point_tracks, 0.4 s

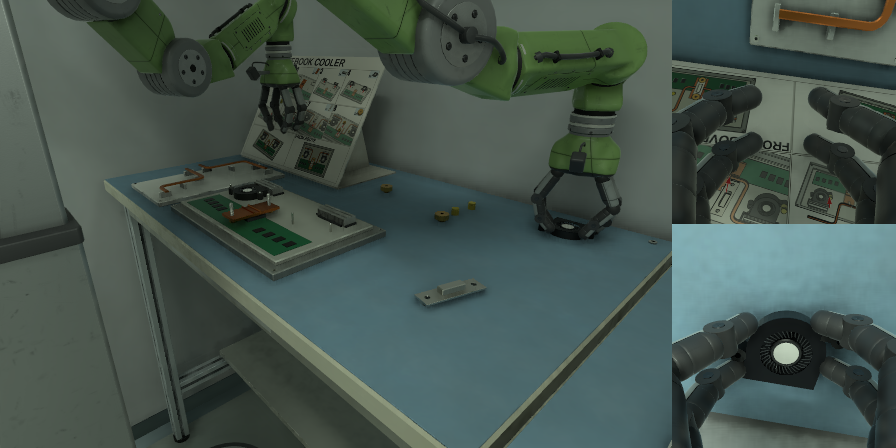R 379 2 697, 1 92 39, -83 -21 51, 33, tips 18 -24 144, 18 25 145, -18 33 146, -18 -36 147. L -127 -237 1029, 2 92 39, -74 -25 63, 29, tips 18 23 146, 18 -22 147, -18 -23 146, -18 23 146. Base. Camera 283, -1 -92 -39
0: (584.0, 151.3, 0.650)
1: (586.5, 227.6, 0.684)
2: (550.1, 220.7, 0.711)
3: (0.018, -0.024, 0.144)
4: (0.018, 0.025, 0.145)
5: (-0.018, 0.033, 0.146)
6: (-0.018, -0.036, 0.147)
10: (278.8, 71.3, 0.982)
11: (275.4, 123.2, 1.044)
12: (289.0, 125.4, 1.013)
13: (0.018, 0.023, 0.146)
14: (0.018, -0.022, 0.147)
15: (-0.018, -0.023, 0.146)
16: (-0.018, 0.023, 0.146)
base: (0.000, 0.000, 0.000)

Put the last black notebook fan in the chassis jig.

0: (586.2, 142.2, 0.645)
1: (583.3, 218.6, 0.682)
2: (556.7, 213.8, 0.702)
3: (0.018, -0.023, 0.144)
4: (0.018, 0.019, 0.144)
5: (-0.018, 0.018, 0.143)
6: (-0.018, -0.018, 0.143)
10: (278.7, 71.3, 0.982)
11: (275.4, 123.2, 1.044)
12: (289.0, 125.4, 1.013)
14: (0.018, -0.023, 0.147)
15: (-0.018, -0.022, 0.146)
